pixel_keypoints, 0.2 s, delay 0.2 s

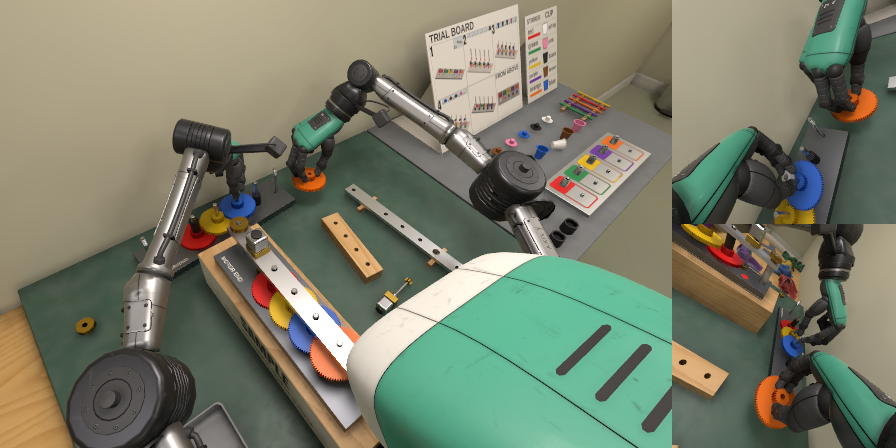R -53 -110 807, -12 67 73, -87 29 -40, 17, tips 15 33 125, 24 64 125, 7 66 125, -10 42 58, -22 41 53. L -199 -73 744, -8 64 77, 10 77 -63, 7, tips 15 -32 125, 24 -51 125, 6 -58 126, -10 -42 57, -22 -41 52. Base. Camera 621, 8 -66 -75

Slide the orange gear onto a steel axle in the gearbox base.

R479351501479420497470424504t500507498i500496499m499496499r500500499l500500500 L391374506399451508400441502t500491498i500501500m500508497r500499499l501500499 B500500500
